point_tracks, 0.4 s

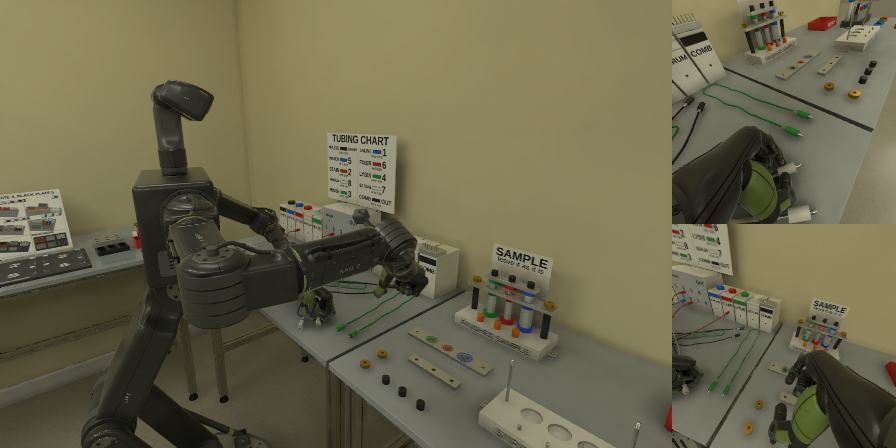R 118 151 810, -27 76 59, 78 -18 59, 17, tips 17 25 106, 17 69 108, 7 44 74, -10 41 66, -21 39 60. L -53 294 1087, -6 98 -18, -98 -9 -15, 2, tips 18 -34 106, 19 -57 108, 7 -45 63, -10 -43 56, -22 -42 51. Base. Camera 1445, -1 -96 -28
0: (409.5, 252.3, 0.740)
1: (382.6, 293.8, 0.799)
2: (394.3, 288.9, 0.821)
3: (0.017, 0.025, 0.106)
4: (0.017, 0.069, 0.108)
5: (0.007, 0.044, 0.074)
6: (-0.010, 0.041, 0.066)
7: (-0.021, 0.039, 0.060)
10: (320.0, 281.3, 1.108)
11: (313.5, 322.1, 1.085)
12: (320.9, 322.4, 1.089)
13: (0.018, -0.034, 0.106)
14: (0.019, -0.057, 0.108)
15: (0.007, -0.045, 0.063)
16: (-0.010, -0.043, 0.056)
17: (-0.022, -0.042, 0.051)
base: (0.000, 0.000, 0.000)

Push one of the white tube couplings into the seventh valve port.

0: (409.4, 252.2, 0.739)
1: (382.5, 293.7, 0.799)
2: (394.2, 288.8, 0.821)
3: (0.017, 0.024, 0.107)
4: (0.017, 0.070, 0.107)
6: (-0.010, 0.041, 0.065)
10: (320.6, 256.1, 1.135)
11: (314.6, 295.5, 1.112)
12: (321.1, 295.8, 1.115)
13: (0.019, -0.045, 0.101)
14: (0.020, -0.045, 0.101)
16: (-0.010, -0.044, 0.055)
17: (-0.021, -0.041, 0.051)
